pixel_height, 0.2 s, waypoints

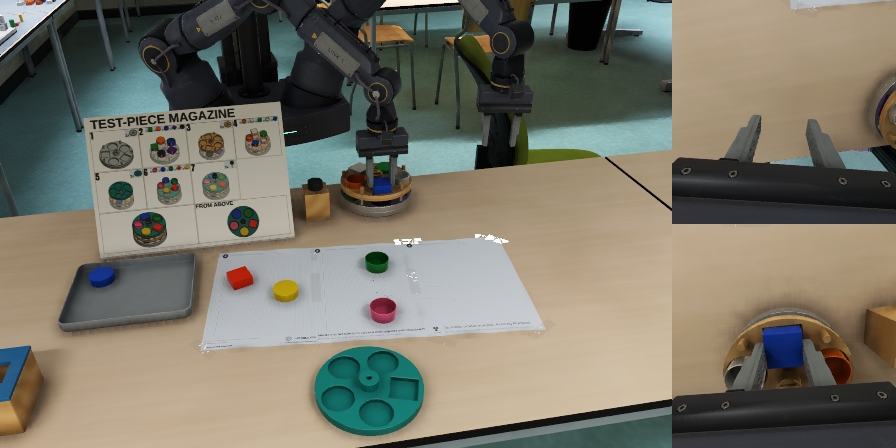R 85 641 1207, -1 100 0, -99 -1 -13, 39. L 348 552 1217, 0 100 0, -99 0 11, 49. Base. Camera 722, -2 53 85, 100 3 0

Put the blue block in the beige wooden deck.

R380180078500499499495 L498139170
